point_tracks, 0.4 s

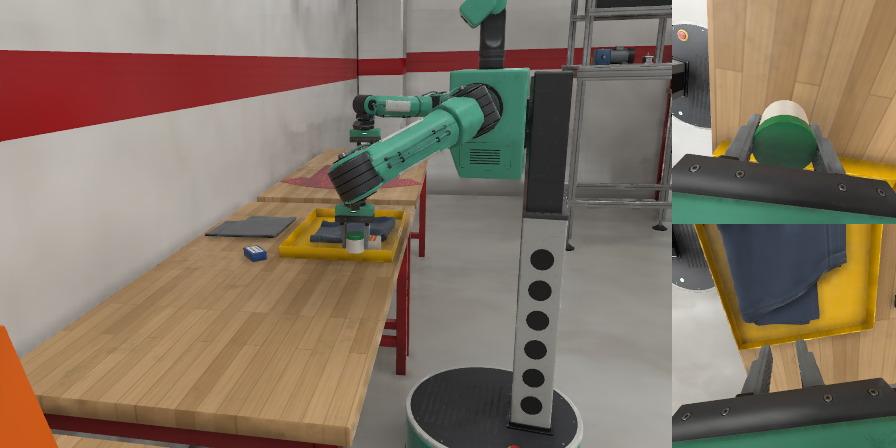R 111 -235 2136, 2 96 28, -98 -3 20, 28. L 58 61 1699, 2 96 27, -98 -3 20, 55. Base. Camera 604, -2 -96 -27
0: (364.3, 127.9, 2.103)
1: (370.9, 160.3, 2.131)
2: (358.2, 160.1, 2.141)
10: (353.8, 204.2, 1.667)
11: (342.1, 242.8, 1.707)
12: (366.8, 243.8, 1.691)
base: (0.000, 0.000, 0.000)

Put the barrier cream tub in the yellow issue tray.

0: (364.3, 128.0, 2.104)
1: (370.9, 160.4, 2.132)
2: (358.2, 160.2, 2.141)
10: (343.9, 199.1, 1.721)
11: (334.3, 236.7, 1.760)
12: (354.9, 237.5, 1.747)
